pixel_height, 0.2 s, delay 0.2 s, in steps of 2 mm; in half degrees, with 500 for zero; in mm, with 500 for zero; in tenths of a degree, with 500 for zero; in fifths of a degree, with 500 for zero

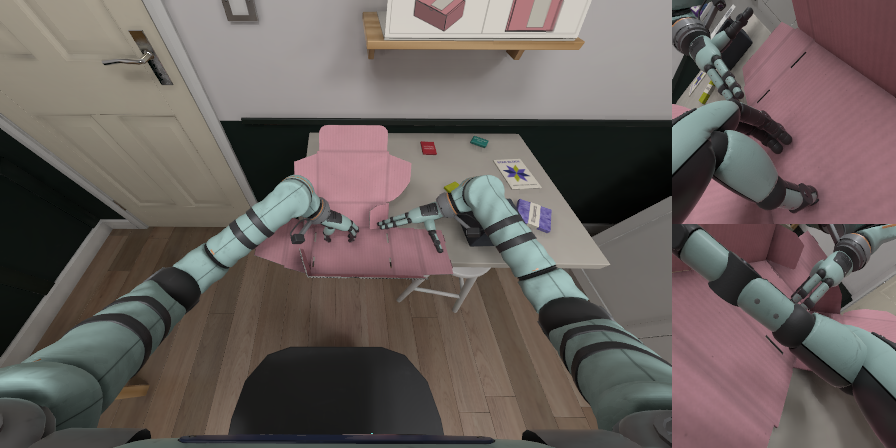R 199 545 331, -19 98 1, -98 -19 1, 81, tips 103 3 28, 23 121 81, 4 122 93. L 10 539 304, 0 100 0, -100 0 -8, 46, tips 13 -10 105, 18 -68 105, 3 -68 105. Base. Head 0 47. Camera 1314, 0 84 55, 100 0 0

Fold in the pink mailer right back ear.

R415231387499501506500t500497498i500500500m501511486 L338240382499500500499t499498499i500499500m500499502 B500500500 E501500
